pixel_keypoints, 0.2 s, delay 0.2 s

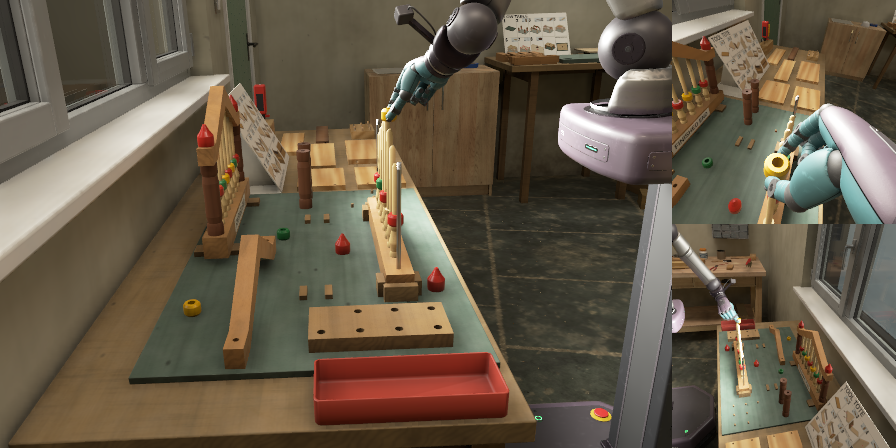R 105 -213 1114, -49 75 45, 5 -49 87, 13, tips 16 25 124, 15 63 125, 7 44 65, -10 42 58, -21 41 53. Base. Camera 510, -3 -94 -35

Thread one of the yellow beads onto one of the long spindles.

R588261502554347507553341497t500506499i500494499m500500500r500500500l500500500
